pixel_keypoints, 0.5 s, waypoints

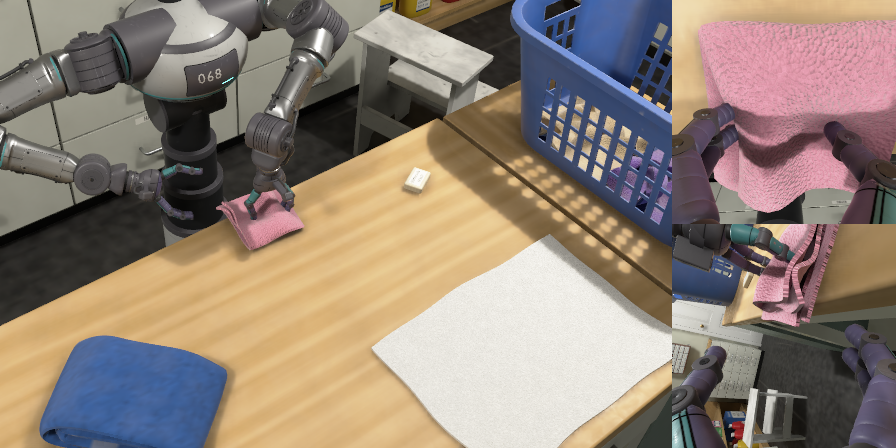R -254 -54 1497, 94 18 28, -24 95 21, 70, tips 0 -41 96, 8 40 97, -8 40 97. L -118 -24 1498, -6 71 71, -88 30 -37, 49, tips 0 30 96, 8 -31 97, -8 -30 97. Camera 1076, 5 -70 -71

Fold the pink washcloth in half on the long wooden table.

R285438504358414512351492491t500499500i500501500m500501500 L430400503414484505447468503t500501500i500502500m500500500
